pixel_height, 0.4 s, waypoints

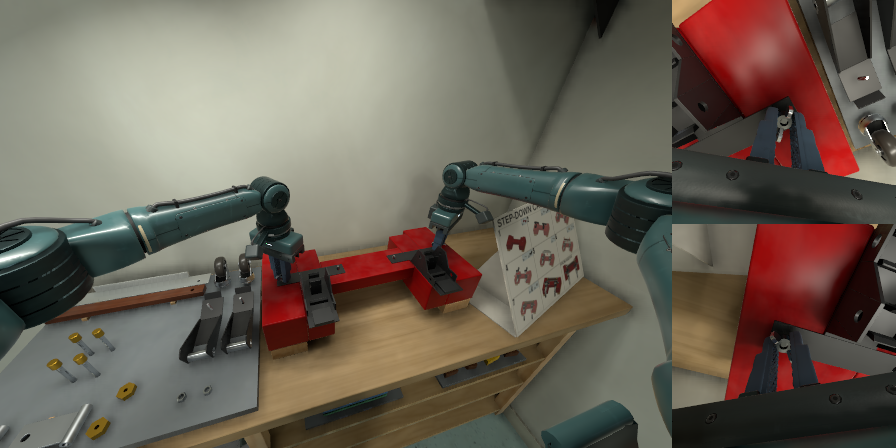R 294 382 518, -1 100 2, -69 1 -72, 14. L -129 383 399, -1 100 0, -90 -1 43, 15. Base. Head -15 31. Camera 526, 0 52 86, 100 0 0

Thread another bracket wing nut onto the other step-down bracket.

R438244145500390498531 L282274144501388500530 B500500500
